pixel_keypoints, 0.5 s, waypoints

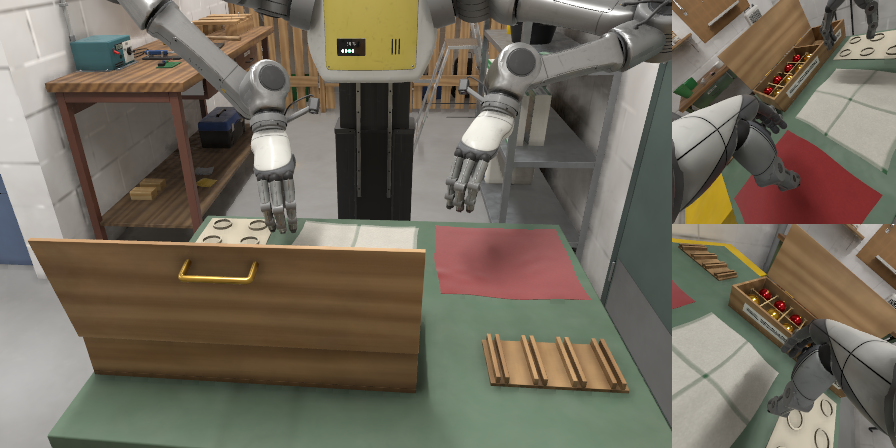R -87 -21 949, 9 88 47, 6 47 -88, 79, tips 11 4 134, 25 99 136, 7 99 136, -11 97 131. L 236 -57 956, -3 87 49, 55 -40 74, 76, tips 11 -6 134, 25 -98 136, 6 -99 135, -11 -99 131. Base. Camera 539, -3 -88 -47

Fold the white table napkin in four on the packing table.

R453396555468471540459499559t501508500i500492500m500491500r500493501 L592392521585468518580497519t501491500i500507500m500508500r500508500 B500500500
